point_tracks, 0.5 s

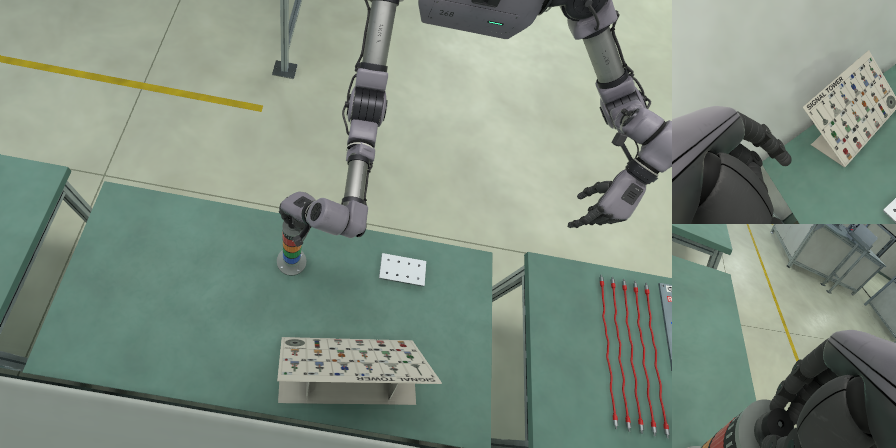R -118 -3 1232, -10 41 91, -66 -71 25, 17, tips 15 30 124, 22 64 125, 5 62 124, -12 43 55, -28 40 51. L 578 -31 1066, -32 27 91, 38 -84 39, 48, tips 15 -3 124, 24 -90 126, 5 -43 74, -11 -40 66, -27 -38 59. Base. Camera 1452, 10 -40 -91
0: (292.7, 202.1, 1.123)
1: (296.3, 226.9, 1.227)
2: (287.7, 217.3, 1.236)
3: (0.015, 0.030, 0.124)
4: (0.022, 0.064, 0.125)
5: (0.005, 0.062, 0.124)
6: (-0.012, 0.043, 0.055)
7: (-0.028, 0.040, 0.051)
10: (624.2, 192.9, 0.957)
11: (580.9, 198.0, 1.079)
12: (576.0, 221.8, 1.053)
13: (0.015, -0.003, 0.124)
14: (0.024, -0.090, 0.126)
15: (0.005, -0.043, 0.074)
16: (-0.011, -0.040, 0.066)
17: (-0.027, -0.038, 0.059)
base: (0.000, 0.000, 0.000)

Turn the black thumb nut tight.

0: (292.6, 202.3, 1.122)
1: (293.5, 225.5, 1.228)
2: (290.8, 218.4, 1.235)
3: (0.018, 0.042, 0.121)
4: (0.021, 0.055, 0.123)
5: (0.005, 0.058, 0.122)
6: (-0.012, 0.042, 0.056)
7: (-0.027, 0.040, 0.051)
10: (624.4, 193.0, 0.957)
11: (581.0, 198.0, 1.079)
12: (576.1, 221.9, 1.053)
14: (0.024, -0.089, 0.126)
16: (-0.012, -0.040, 0.065)
